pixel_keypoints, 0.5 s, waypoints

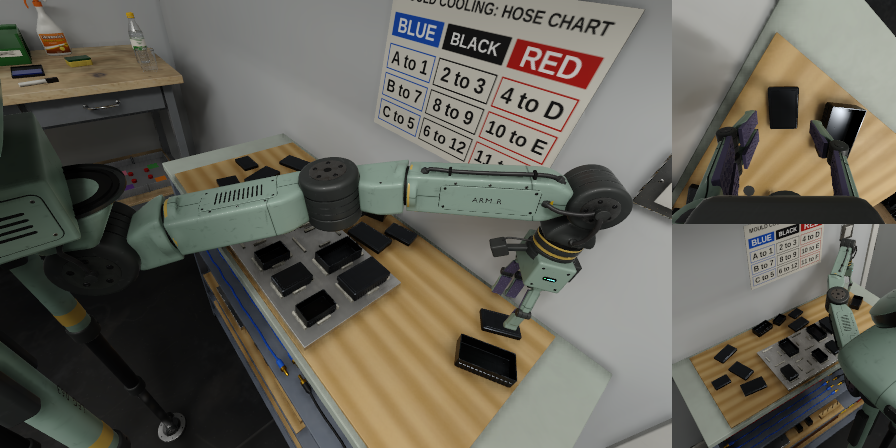R 323 150 577, -9 76 65, -27 60 -75, 66. Base. Camera 1392, 7 -75 -65

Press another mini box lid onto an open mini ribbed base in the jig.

R705560508670597507677652509 B500500500
